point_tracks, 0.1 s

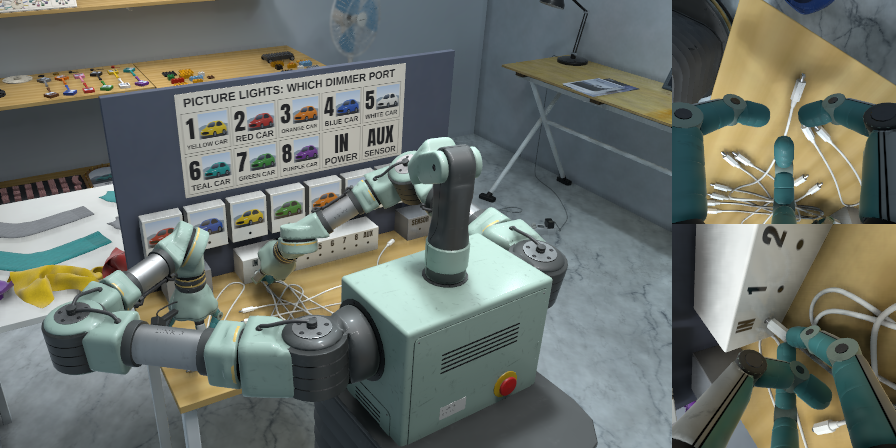R -181 124 1652, -43 40 81, 24 92 -32, 17, tips 0 28 100, 8 7 148, -8 7 147. L -278 249 1356, 0 88 47, -100 -4 7, 27, tips 0 22 132, 19 -11 132, -19 -11 132. Base. Camera 924, 0 -88 -47
0: (278.9, 256.2, 1.554)
1: (259.8, 266.5, 1.657)
2: (262.9, 280.5, 1.646)
3: (0.000, 0.028, 0.100)
4: (0.008, 0.007, 0.148)
5: (-0.008, 0.007, 0.147)
10: (191.4, 296.8, 1.300)
11: (185.8, 345.5, 1.358)
12: (208.8, 346.7, 1.355)
13: (0.000, 0.022, 0.132)
14: (0.019, -0.011, 0.132)
15: (-0.019, -0.011, 0.132)
base: (0.000, 0.000, 0.000)

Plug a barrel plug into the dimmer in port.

0: (278.2, 256.1, 1.558)
1: (259.9, 269.4, 1.659)
2: (261.6, 277.1, 1.652)
3: (0.000, 0.028, 0.099)
4: (0.006, 0.002, 0.146)
5: (-0.006, 0.001, 0.146)
10: (191.3, 296.8, 1.301)
11: (185.7, 345.6, 1.359)
12: (208.7, 346.7, 1.356)
15: (-0.018, -0.010, 0.132)
